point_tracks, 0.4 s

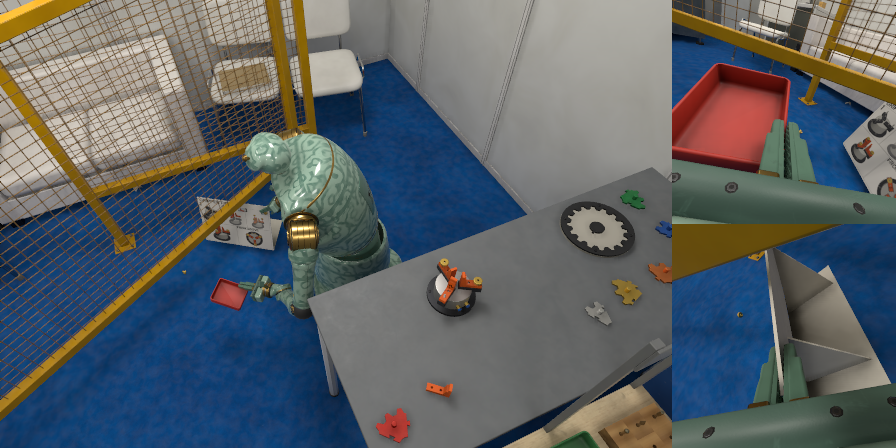R -395 -72 2374, -80 34 49, 24 -58 78, 3. L -425 278 1998, -94 -11 31, 27 -79 55, 3. Base. Camera 2093, -5 -62 -79
0: (278.1, 201.4, 2.315)
1: (260.8, 210.8, 2.365)
2: (262.4, 208.4, 2.383)
10: (264.7, 288.4, 1.961)
11: (242.1, 282.1, 2.005)
12: (240.0, 286.5, 1.992)
base: (0.000, 0.000, 0.000)

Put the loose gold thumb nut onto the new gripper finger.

0: (278.3, 201.5, 2.314)
1: (260.9, 210.4, 2.364)
2: (262.2, 208.4, 2.380)
10: (264.8, 288.4, 1.960)
11: (242.0, 282.3, 2.003)
12: (240.2, 286.2, 1.992)
base: (0.010, 0.007, -0.002)
